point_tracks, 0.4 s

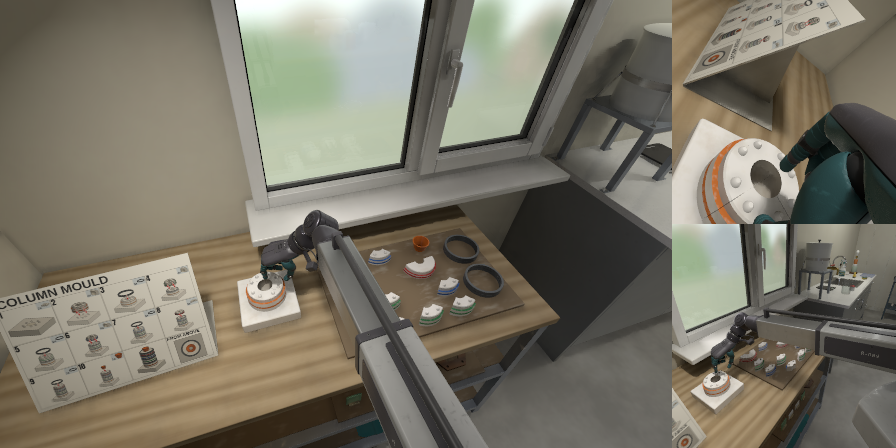R -171 149 938, -12 70 70, -99 -7 -9, 23, tips 15 18 122, 15 77 123, 6 36 86, -8 31 78, -18 32 70. Base. Camera 883, 0 -74 -68
0: (274.2, 248.1, 0.853)
1: (282.4, 275.9, 0.940)
2: (267.0, 275.0, 0.936)
3: (0.015, 0.018, 0.122)
4: (0.015, 0.077, 0.123)
5: (0.006, 0.036, 0.086)
6: (-0.008, 0.031, 0.078)
7: (-0.018, 0.032, 0.070)
base: (0.000, 0.000, 0.000)

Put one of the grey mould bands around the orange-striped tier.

0: (310.1, 245.5, 0.857)
1: (316.7, 273.8, 0.942)
2: (302.3, 269.8, 0.948)
3: (0.016, 0.018, 0.122)
4: (0.015, 0.076, 0.123)
6: (-0.008, 0.031, 0.077)
7: (-0.018, 0.032, 0.071)
